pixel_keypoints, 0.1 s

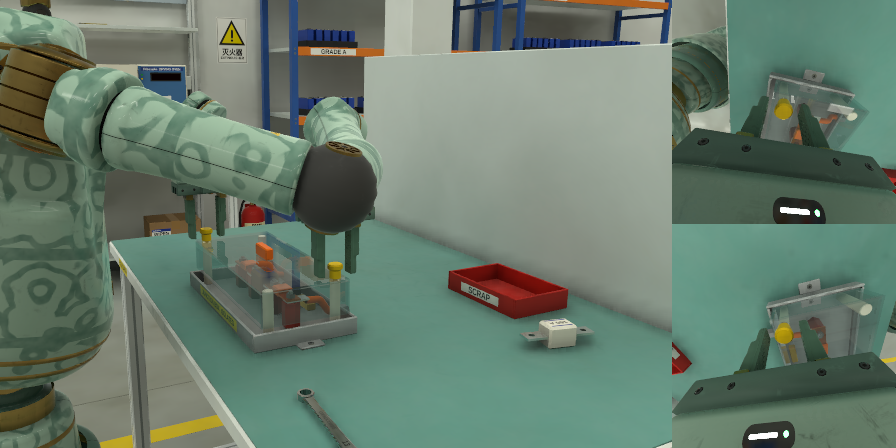R -1 65 990, 0 97 22, -89 10 -45, 42. L -241 12 1210, 0 98 22, 89 -10 44, 42. Base. Camera 392, 0 -97 -22

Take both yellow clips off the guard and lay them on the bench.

R498447499504560490492563508 L368413500376508493364510507
